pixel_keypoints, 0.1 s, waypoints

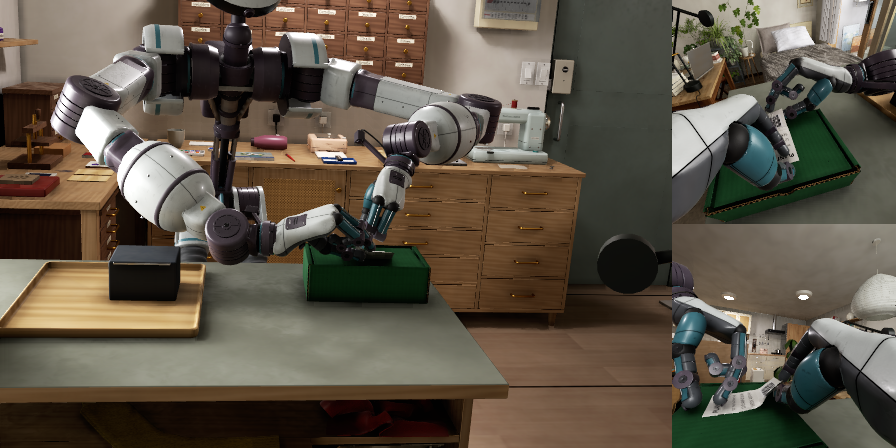R 50 49 1454, 78 48 40, 62 -58 -53, 0, tips 22 44 152, 24 72 154, 9 56 78. L 51 35 1563, -45 88 14, -15 -22 96, 2, tips 22 -42 153, 24 -74 155, 8 -55 93. Base. Camera 1361, 6 -97 -24

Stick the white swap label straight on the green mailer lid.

R475493500522543500528534500t500499500i500500500m500499501 L551447501523522503525527498t496507501i500501500m500500500 B500500500
